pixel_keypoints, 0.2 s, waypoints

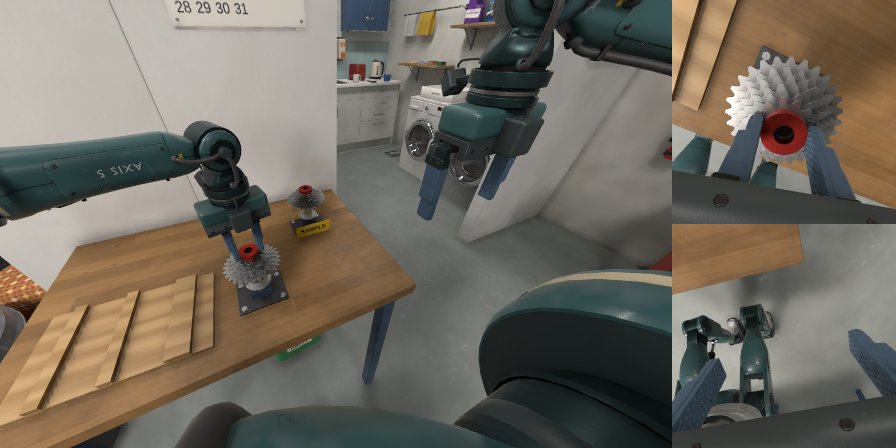R 174 -35 317, 0 79 62, 91 -26 33, 110. L -180 50 456, 0 79 62, 80 -37 48, 38. Base. Camera 467, 0 -79 -62

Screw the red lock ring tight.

R658320500 L394461496416535472406538522 B500500500
